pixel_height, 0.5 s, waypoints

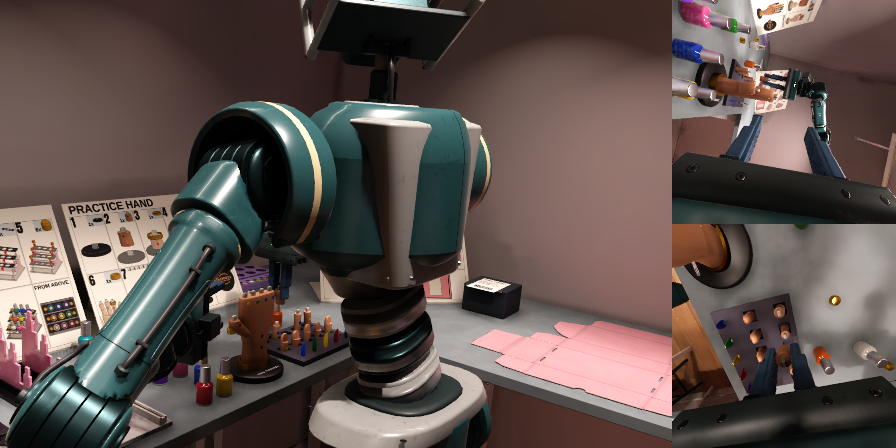R -92 414 1380, 0 100 0, -81 0 59, 18. L -172 344 1046, 26 0 97, 0 -100 0, 56. Base. Camera 527, 1 18 98, 100 -7 0

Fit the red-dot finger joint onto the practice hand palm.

R226280176500502500491 L215305183
